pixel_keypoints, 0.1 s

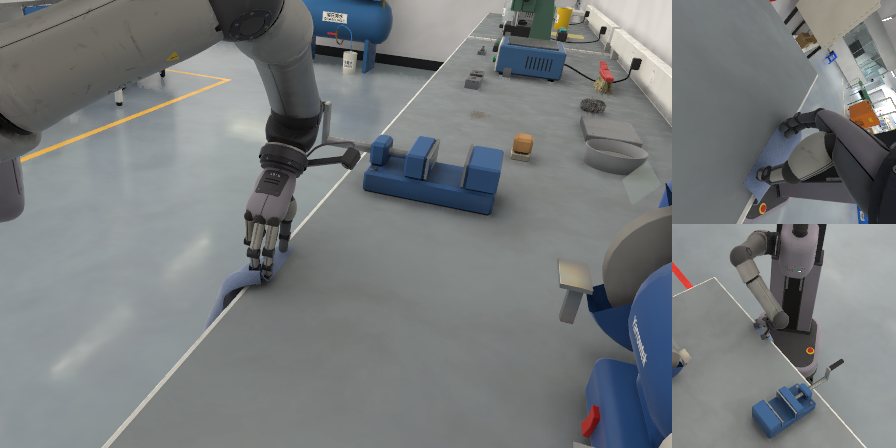R -84 44 749, -8 89 45, -30 41 -86, 56, tips 12 5 105, 19 74 105, 5 74 105, -8 34 55. Camera 1197, 8 -89 -45

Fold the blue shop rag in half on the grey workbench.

R447431497454535495434573500t500500500i500500500m499500500r500500500
